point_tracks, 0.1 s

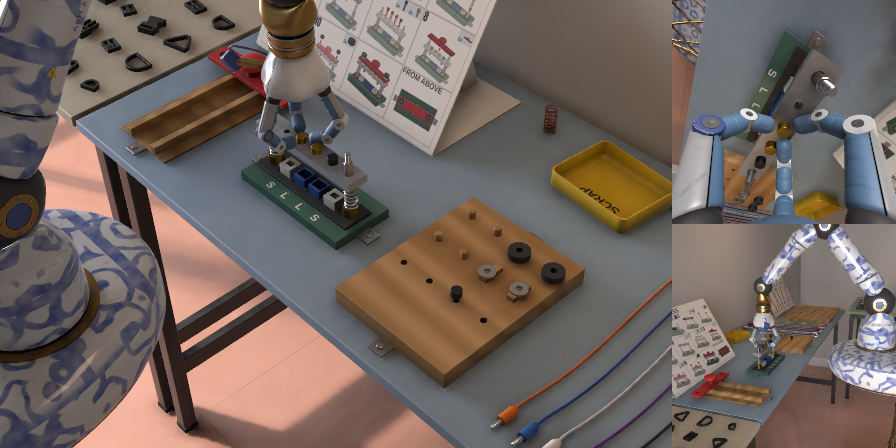R -46 -114 1459, 6 74 67, 75 -47 46, 23, tips 0 -20 133, 17 10 132, -16 9 132. Base. Camera 988, -5 -74 -67
0: (293.3, 65.2, 1.379)
1: (288.8, 146.2, 1.450)
2: (313.0, 132.4, 1.469)
3: (0.000, -0.020, 0.133)
4: (0.017, 0.010, 0.132)
5: (-0.016, 0.009, 0.132)
base: (0.000, 0.000, 0.000)

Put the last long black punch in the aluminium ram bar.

0: (292.3, 52.6, 1.365)
1: (287.6, 135.0, 1.436)
2: (312.3, 121.1, 1.455)
3: (0.000, -0.020, 0.132)
5: (-0.017, 0.009, 0.132)
